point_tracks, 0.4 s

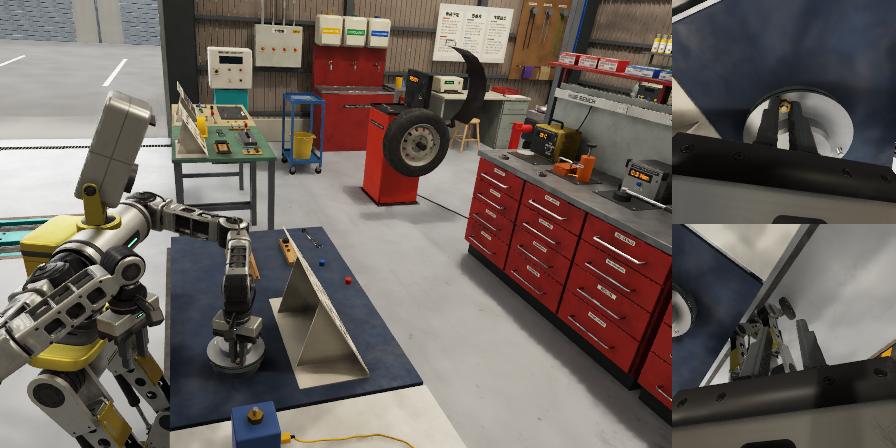R -399 264 950, -6 91 41, -39 35 -85, 29. L -246 339 1206, -6 91 40, -97 -15 20, 12. Base. Camera 886, 6 -91 -41
0: (127.6, 305.0, 0.901)
1: (143.5, 348.5, 0.971)
2: (124.9, 363.2, 0.929)
10: (236.5, 317.6, 1.158)
11: (231.6, 355.8, 1.210)
12: (243.5, 358.5, 1.203)
base: (0.000, 0.000, 0.000)

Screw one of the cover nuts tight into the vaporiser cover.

0: (127.6, 304.9, 0.901)
1: (143.5, 348.5, 0.971)
2: (124.9, 363.2, 0.929)
10: (236.2, 317.8, 1.157)
11: (228.8, 355.1, 1.211)
12: (245.8, 359.0, 1.202)
